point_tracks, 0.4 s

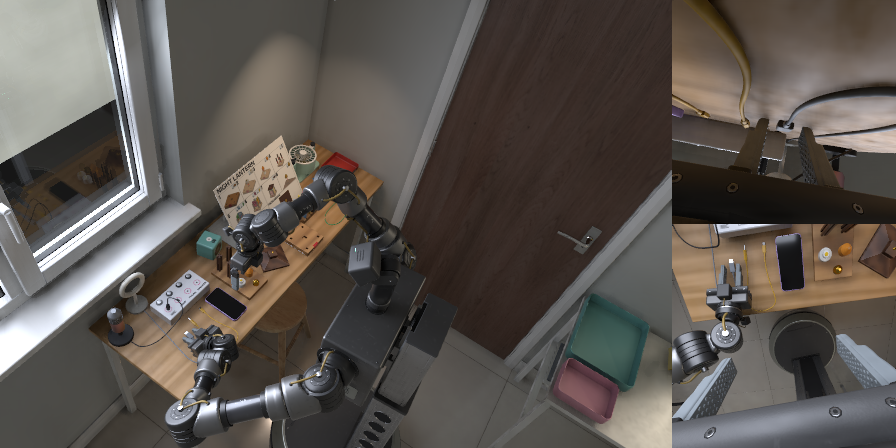R -277 151 1655, -15 64 76, 46 -63 63, 110. L -506 389 1858, -73 -6 68, -59 55 -59, 34. Base. Camera 1744, 15 -64 -76
0: (246.8, 248.5, 1.564)
1: (233.6, 286.5, 1.614)
2: (257.1, 257.6, 1.696)
10: (209.6, 342.0, 1.776)
11: (184.0, 340.1, 1.842)
12: (195.6, 329.6, 1.874)
base: (0.000, 0.000, 0.000)

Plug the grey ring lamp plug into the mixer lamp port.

0: (246.7, 248.5, 1.564)
1: (233.6, 286.5, 1.614)
2: (257.1, 257.6, 1.696)
10: (209.5, 341.9, 1.775)
11: (185.2, 338.8, 1.845)
12: (194.3, 330.6, 1.869)
